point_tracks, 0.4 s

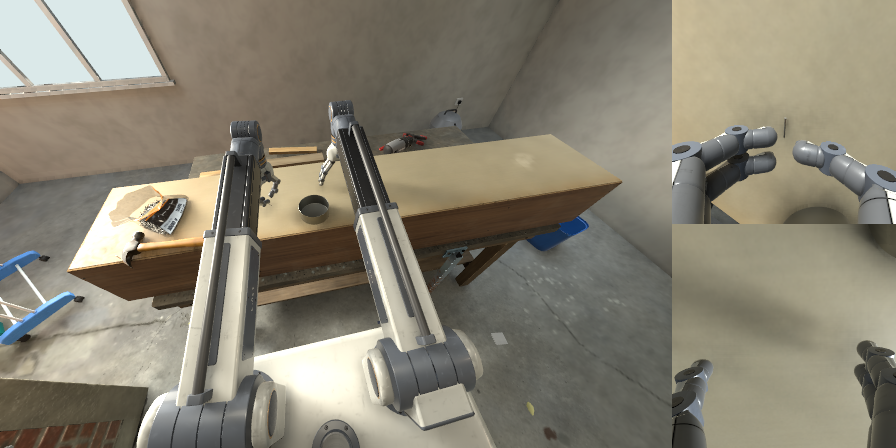R 15 -177 854, 0 62 79, -98 16 -13, 126, tips 0 -75 146, 12 74 147, -12 74 147. L -235 -86 781, 0 62 79, 54 -66 52, 12, tips 0 16 130, 12 -14 131, -12 -14 131. Camera 844, 0 -62 -79
0: (339.5, 148.9, 0.760)
1: (357.5, 173.9, 0.863)
2: (320.1, 179.2, 0.845)
3: (0.000, -0.075, 0.146)
4: (0.012, 0.074, 0.147)
5: (-0.012, 0.074, 0.147)
10: (258.5, 170.8, 0.687)
11: (270.8, 195.6, 0.790)
12: (264.4, 201.2, 0.773)
13: (0.000, 0.016, 0.130)
14: (0.012, -0.014, 0.131)
15: (-0.012, -0.014, 0.131)

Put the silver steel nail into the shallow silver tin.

0: (339.5, 148.9, 0.759)
1: (357.5, 174.0, 0.863)
2: (320.1, 179.2, 0.844)
10: (258.6, 171.6, 0.689)
11: (270.9, 196.2, 0.792)
12: (264.5, 201.8, 0.775)
13: (0.000, 0.015, 0.130)
14: (0.012, -0.013, 0.131)
15: (-0.012, -0.013, 0.131)
